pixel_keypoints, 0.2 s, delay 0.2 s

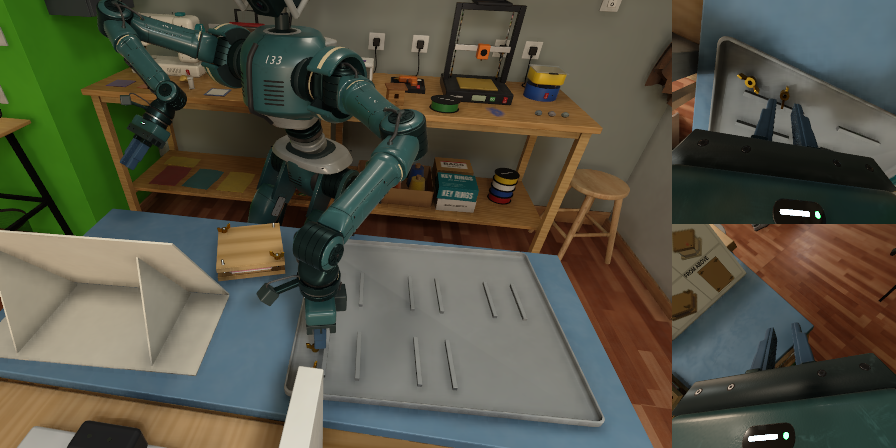R -540 -160 1003, -50 86 -8, -76 -40 52, 22. L -30 201 699, -2 81 59, -10 -59 80, 22. Base. Camera 620, 3 -81 -59

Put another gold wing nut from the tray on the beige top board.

R318349500 L477607516478660514479688514 B500500500
